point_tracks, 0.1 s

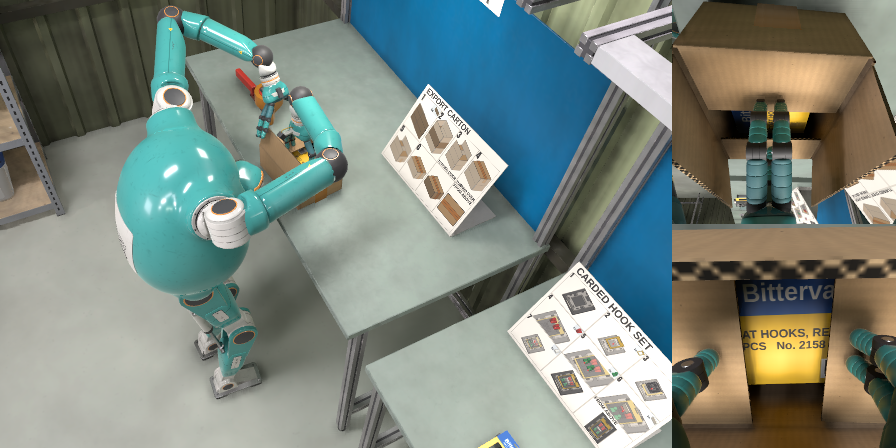R -116 -230 2039, -5 63 78, -61 -64 48, 101, tips 0 -60 145, 12 58 146, -12 58 146. L -162 -328 2049, 30 84 46, 79 -49 37, 126, tips 0 102 126, 12 -101 129, -12 -99 132. Base. Camera 1571, 6 -62 -78
0: (299.8, 125.8, 1.946)
1: (310.5, 164.0, 2.010)
2: (289.1, 142.5, 2.068)
3: (0.000, -0.060, 0.145)
4: (0.012, 0.058, 0.146)
5: (-0.012, 0.058, 0.146)
10: (273.4, 89.9, 1.993)
11: (303.8, 114.5, 2.076)
12: (267.5, 133.4, 2.022)
13: (0.000, 0.102, 0.126)
14: (0.012, -0.101, 0.129)
15: (-0.012, -0.099, 0.132)
base: (0.000, 0.000, 0.000)

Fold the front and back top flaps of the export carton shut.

0: (299.8, 126.9, 1.948)
1: (310.0, 164.8, 2.013)
2: (289.1, 143.9, 2.069)
3: (0.000, -0.057, 0.146)
5: (-0.012, 0.058, 0.147)
10: (273.3, 90.4, 1.994)
11: (303.8, 114.8, 2.077)
12: (267.6, 133.9, 2.023)
14: (0.012, -0.102, 0.128)
15: (-0.012, -0.103, 0.128)
